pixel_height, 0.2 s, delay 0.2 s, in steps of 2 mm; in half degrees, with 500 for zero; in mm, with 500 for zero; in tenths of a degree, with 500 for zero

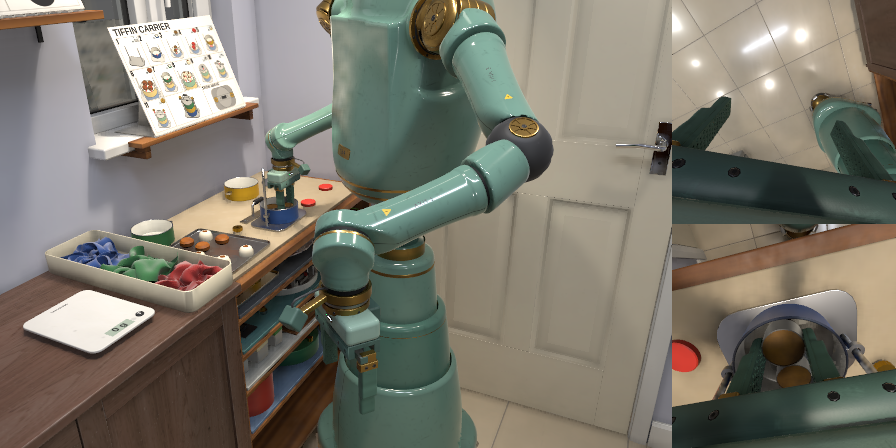R -168 650 1641, 0 100 0, -45 0 -90, 40. L 2 530 677, 0 100 0, -41 0 91, 110. Base. Camera 1489, -1 40 92, 100 3 0

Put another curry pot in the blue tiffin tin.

R285210413500500500515 L346377479 B500500500
